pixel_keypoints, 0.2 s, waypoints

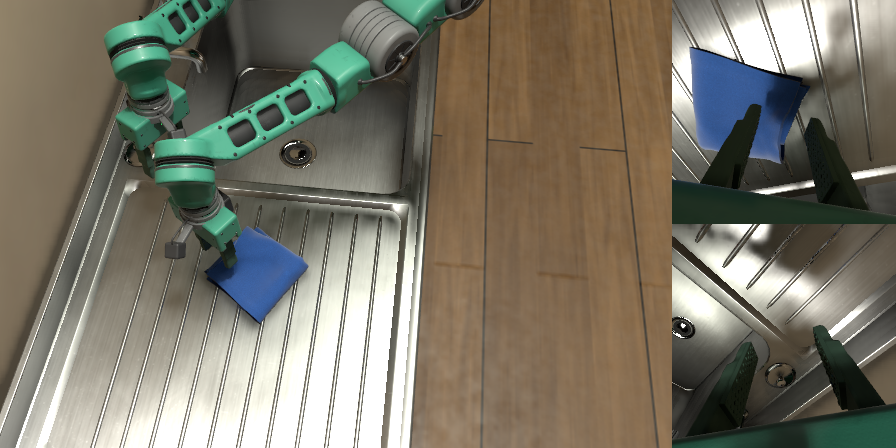R -295 -109 1232, -3 58 81, -61 63 -48, 59. L -197 51 1209, 7 56 83, -75 -51 41, 46. Base. Camera 1113, -2 -52 -85

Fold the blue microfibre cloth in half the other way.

R317331500 L386466493383507498420549489 B500500500
